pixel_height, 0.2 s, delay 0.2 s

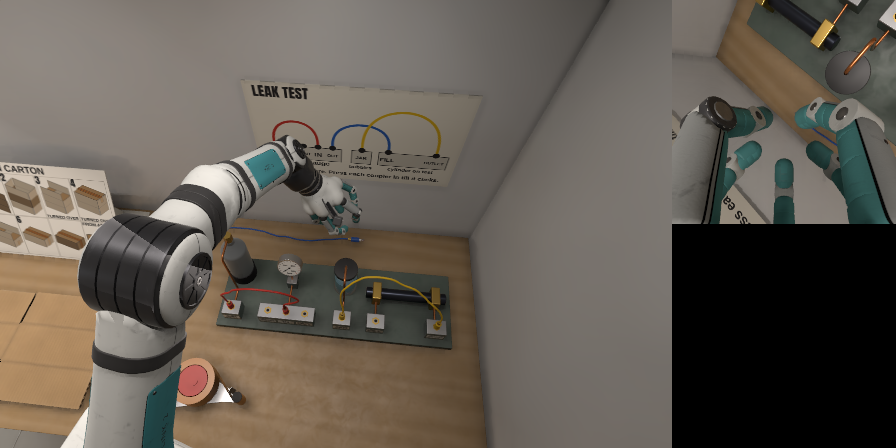R 21 787 510, 49 87 3, -78 43 45, 42, tips 0 -29 147, 28 -9 147, 17 23 147, -17 23 146, -28 -9 147. Base. Camera 1069, 0 85 53, 100 0 0

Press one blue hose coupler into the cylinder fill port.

R351215224497482487499t500500500i500500500m499500500r500500500l500500500 B500500500
